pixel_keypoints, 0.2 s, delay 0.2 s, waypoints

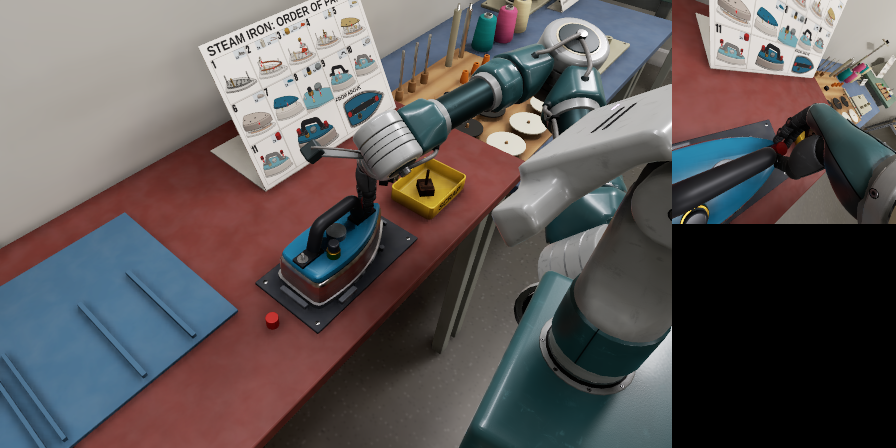R 54 -44 872, 0 69 72, 2 -72 69, 12, tips 15 29 124, 25 56 126, 6 57 125, -10 43 56, -22 42 51. Base. Camera 707, 0 -69 -72

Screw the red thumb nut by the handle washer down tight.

R534377500530472497530449503t500496500i500504500m500503500r500500500l501499501 B500500500
